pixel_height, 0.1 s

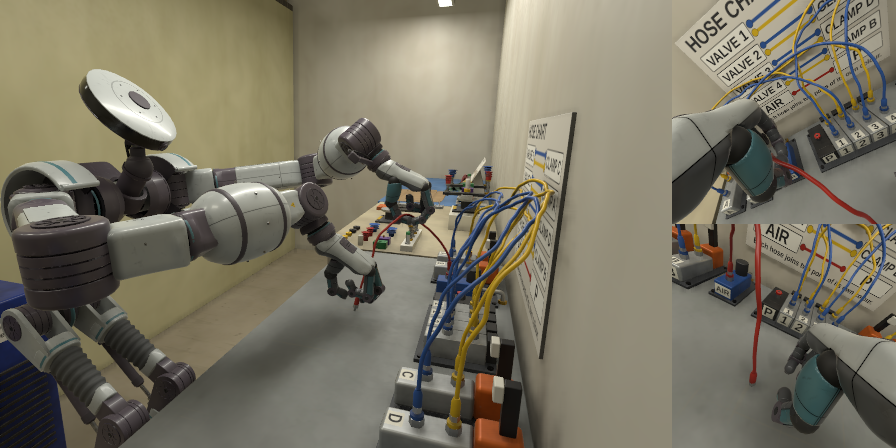R 44 385 895, -2 99 16, 94 7 -34, 13, tips 24 35 133, 26 82 135, 8 54 93. L 194 229 1005, 13 99 -3, -96 13 24, 0, tips 24 -49 133, 29 -64 135, 9 -55 79. Base. Camera 433, 0 22 98, 100 -1 0

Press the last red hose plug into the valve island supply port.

R352301037505516503501t500499501i499499500m500500499 L412224205t501495498i501505497m500500500 B500500500
